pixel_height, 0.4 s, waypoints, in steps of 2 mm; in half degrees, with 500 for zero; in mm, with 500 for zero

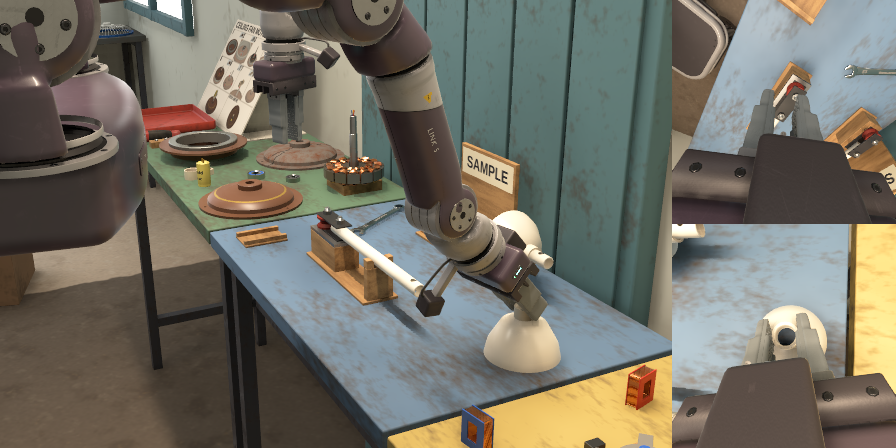R 234 472 968, 55 73 40, 59 0 -81, 25. L -88 335 1331, 0 100 0, 70 1 72, 21. Camera 1368, -1 35 94, 100 2 0

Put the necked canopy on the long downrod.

R520276467524519530475 L286133517500500500500
